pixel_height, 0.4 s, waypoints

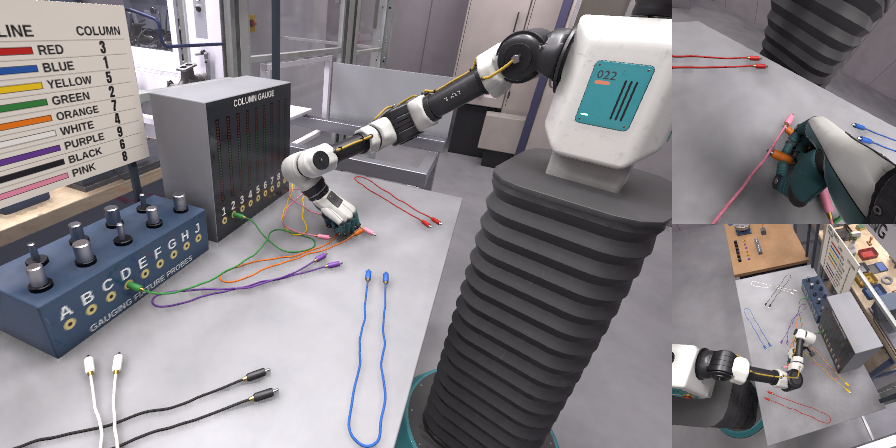R 55 519 899, 9 97 23, 93 0 -36, 2, tips 18 33 106, 19 58 108, 6 44 74, -10 40 66, -22 39 59. Base. Camera 515, 4 48 87, 100 -8 0

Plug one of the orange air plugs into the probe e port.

R338232002500500500498t501505498i501495498m500500494r500500495l501501497 B500500500
